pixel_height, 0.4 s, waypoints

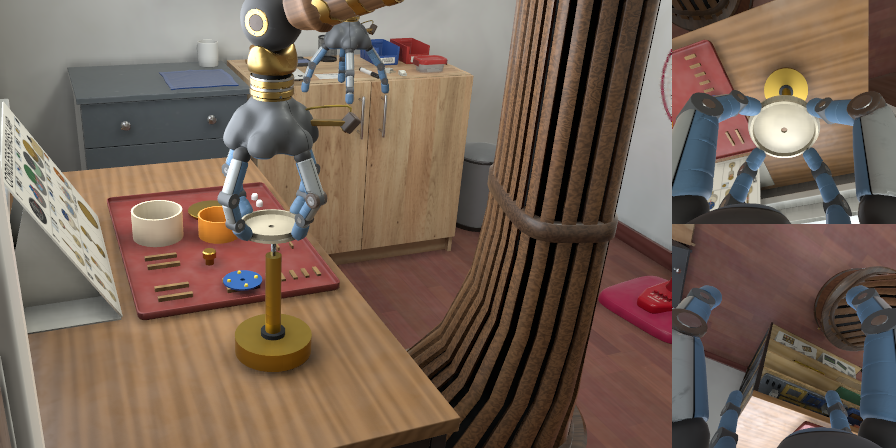R 47 521 2017, 0 100 0, 9 0 -100, 195, tips 0 -110 179, 109 0 179, 0 109 179, -109 0 179. L -75 453 992, 0 100 0, 77 0 -64, 86, tips 0 53 178, 53 0 178, 0 -53 178, -53 0 178. Base. Camera 681, 2 42 91, 100 -4 0

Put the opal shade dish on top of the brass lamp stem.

R345086160t500500500i500500500m500500500r500500500 L273226216500500500485t500496499i497501499m499506498r505500499 B500500500
